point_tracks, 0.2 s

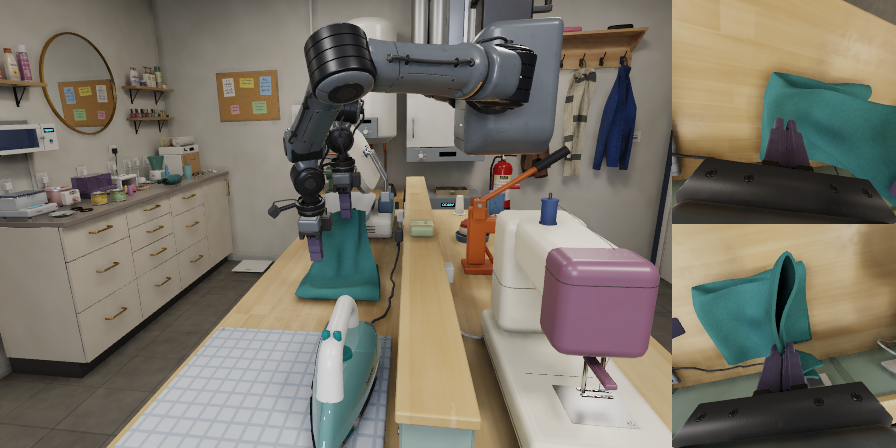R 30 -30 1180, 8 95 31, 16 -32 93, 6. L -48 77 1039, 8 87 49, 15 -49 86, 4. Base. Camera 452, -3 -97 -25
0: (342.2, 170.6, 1.144)
1: (344.8, 213.9, 1.168)
2: (346.1, 211.2, 1.193)
10: (310.5, 211.4, 0.981)
11: (316.6, 251.2, 1.050)
12: (314.8, 256.7, 1.029)
base: (0.000, 0.000, 0.000)

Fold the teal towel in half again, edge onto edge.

0: (349.0, 171.5, 1.147)
1: (345.5, 214.5, 1.172)
2: (346.8, 212.1, 1.196)
10: (310.6, 211.4, 0.981)
11: (316.8, 250.9, 1.051)
12: (314.7, 257.0, 1.028)
